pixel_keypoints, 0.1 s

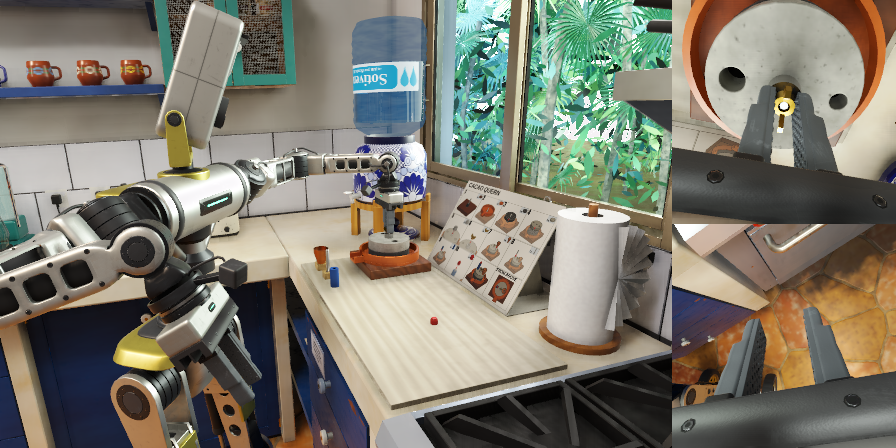R -112 199 556, 53 82 20, -5 26 -96, 31. L 167 13 1410, 4 96 26, -30 -24 92, 15. Base. Camera 531, -4 -96 -27

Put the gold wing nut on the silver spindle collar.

R353623500 L551450500547502510556510490 B500500500
